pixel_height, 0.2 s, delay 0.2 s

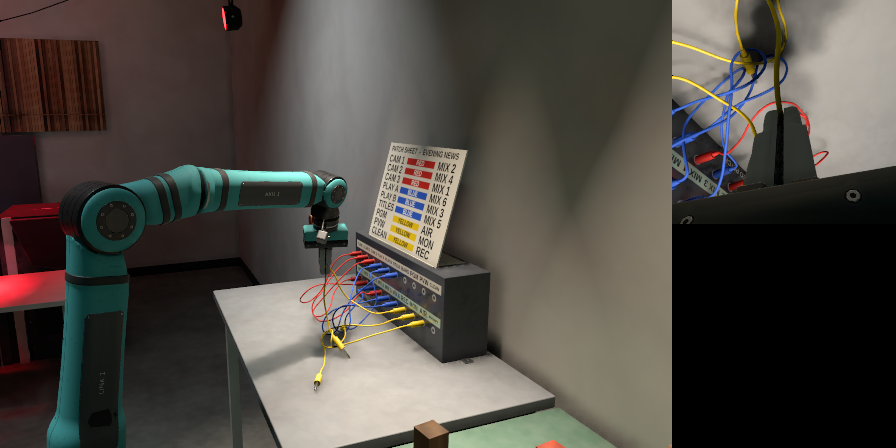R -34 404 1370, -3 98 21, -99 0 -15, 3. Camera 604, 0 20 98, 100 1 0

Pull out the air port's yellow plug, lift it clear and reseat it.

R328249255500495500497
